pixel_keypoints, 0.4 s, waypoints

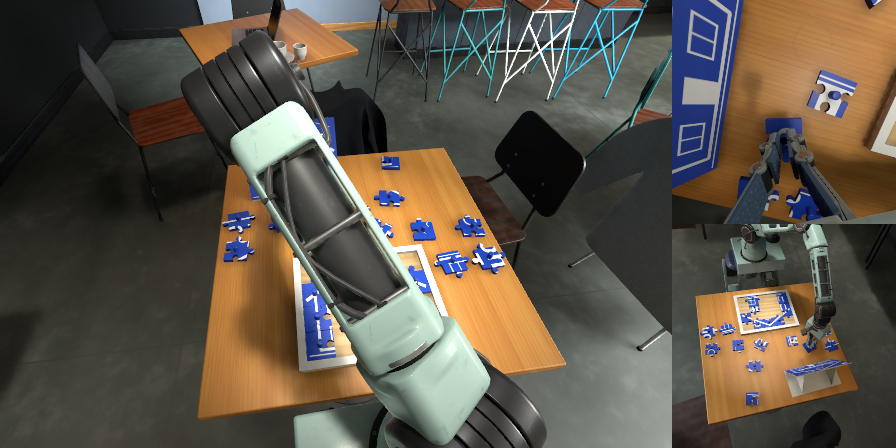R -136 -27 847, 0 65 76, 63 59 -51, 11. Base. Camera 662, 0 -65 -76

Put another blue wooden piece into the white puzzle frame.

R439414448443468450448474458
